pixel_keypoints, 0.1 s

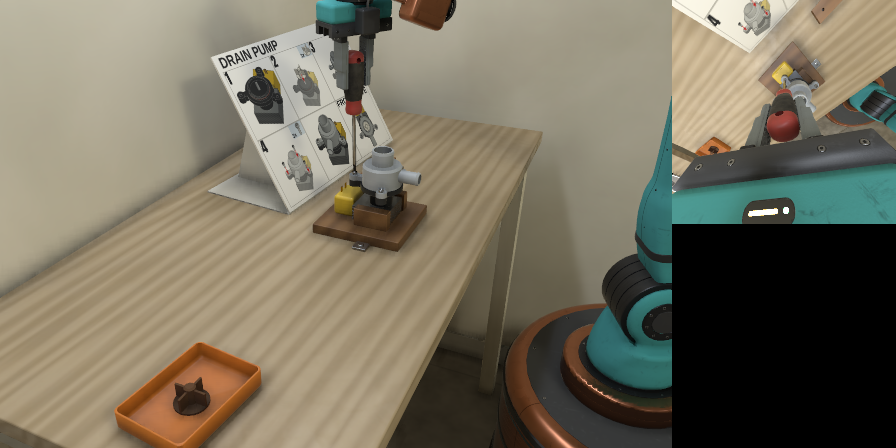R 28 -231 1006, 0 88 48, 84 -26 48, 32. Camera 526, 0 -88 -48

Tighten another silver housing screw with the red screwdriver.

R519167502506284515532285488
